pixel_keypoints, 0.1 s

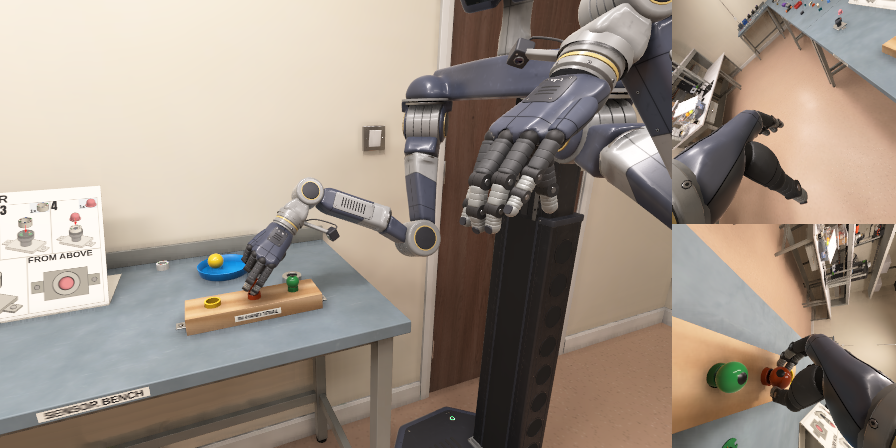R -181 133 843, -53 78 32, -14 29 -95, 30, tips 15 23 125, 24 68 125, 6 69 126, -10 41 57, -22 41 52. L 191 -16 407, 2 96 29, 90 -14 41, 96, tips 15 12 123, 21 -106 124, 4 -106 125, -13 -107 122, -28 -104 102. Base. Camera 439, -2 -96 -29

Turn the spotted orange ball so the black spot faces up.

R444524498421581491416591507t500508499i499496499m500495499r500500500l500500500 L689301500 B500500500
